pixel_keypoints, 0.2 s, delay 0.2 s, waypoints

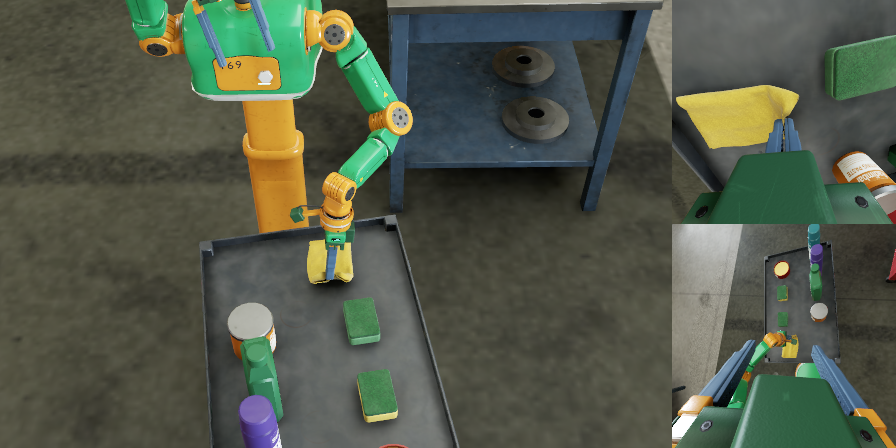R -158 -299 1434, 33 87 37, -94 26 23, 80. L -13 105 1800, -9 77 63, 5 63 -77, 2. Camera 2271, -4 -67 -74

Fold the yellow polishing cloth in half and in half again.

R383144499435229501383254500 L497490509492565501492554505
